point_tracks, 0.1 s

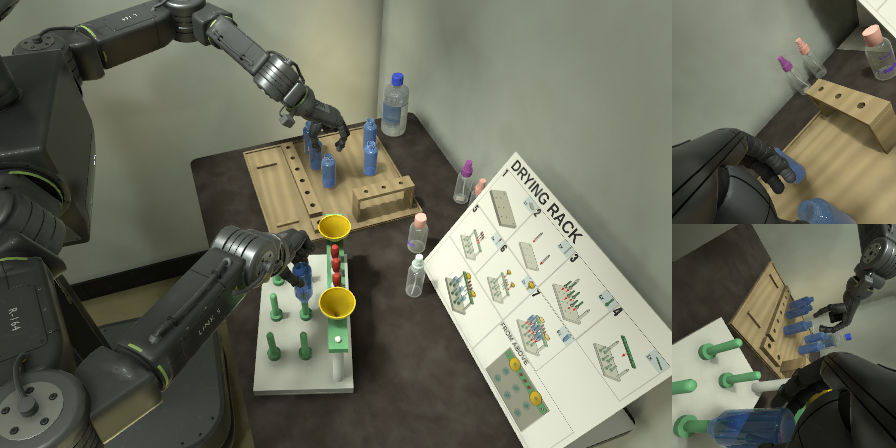R -61 79 887, 43 60 68, -2 -75 67, 27, tips 13 18 105, 20 57 105, 5 59 105, -8 35 50, -18 35 45. L -17 -171 1158, 1 67 75, -98 15 -12, 32, tips 12 -17 105, 20 -62 106, 5 -61 105, -8 -34 56, -18 -33 50. Base. Camera 875, -1 -67 -75
0: (261.4, 228.1, 0.805)
1: (298.4, 281.8, 0.871)
2: (299.2, 259.1, 0.902)
3: (0.013, 0.018, 0.105)
4: (0.020, 0.057, 0.105)
5: (0.005, 0.059, 0.105)
6: (-0.008, 0.035, 0.050)
7: (-0.018, 0.035, 0.045)
10: (326.1, 99.3, 1.069)
11: (315.7, 146.9, 1.155)
12: (338.9, 143.8, 1.162)
13: (0.012, -0.017, 0.105)
14: (0.020, -0.062, 0.106)
15: (0.005, -0.061, 0.105)
16: (-0.008, -0.034, 0.056)
17: (-0.018, -0.033, 0.050)
base: (0.000, 0.000, 0.000)

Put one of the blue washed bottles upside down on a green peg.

0: (262.6, 234.1, 0.817)
1: (299.1, 283.1, 0.887)
2: (299.7, 267.4, 0.909)
3: (0.013, 0.026, 0.104)
4: (0.019, 0.054, 0.104)
5: (0.005, 0.057, 0.105)
10: (325.8, 103.1, 1.077)
11: (315.5, 150.1, 1.163)
12: (338.5, 146.9, 1.169)
14: (0.020, -0.061, 0.105)
